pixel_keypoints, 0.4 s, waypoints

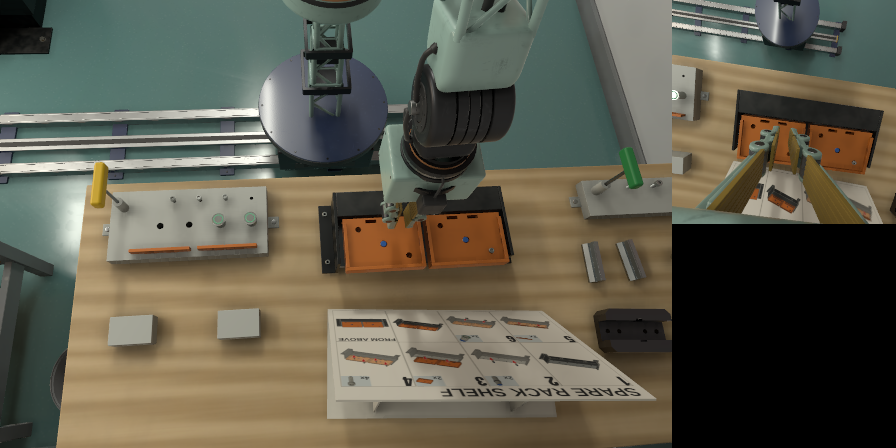R 114 -14 789, -4 33 94, 100 -5 7, 19. Base. Camera 871, 6 -32 -94

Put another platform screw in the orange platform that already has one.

R484413503470459502495457503 B500500500
